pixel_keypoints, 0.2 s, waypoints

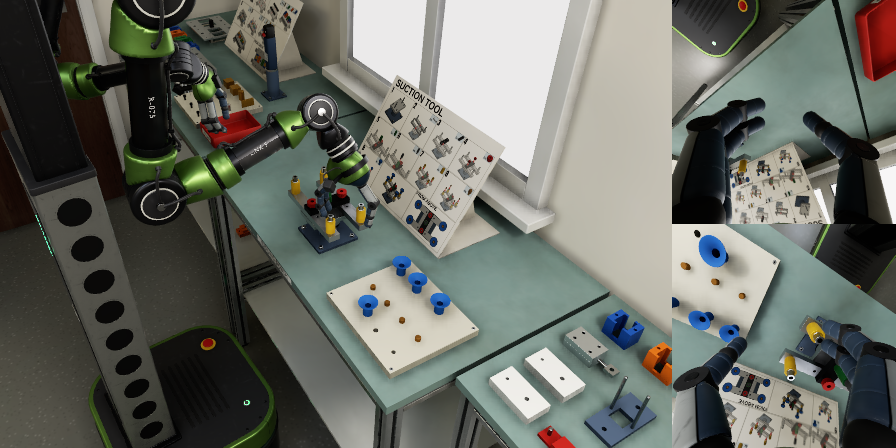R 23 -21 1292, -2 79 61, -90 -28 34, 83, tips 0 -51 146, 12 50 147, -12 49 147. L -297 -268 1571, 25 69 68, 16 -73 67, 42, tips 0 30 145, 12 -29 146, -12 -29 146. Base. Camera 970, -1 -78 -63

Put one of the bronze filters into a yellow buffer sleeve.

R527437481542520478510498483t500511493i500489493m500488492 L368288500390334502383358498t500500500i500501500m500501500 B500500500
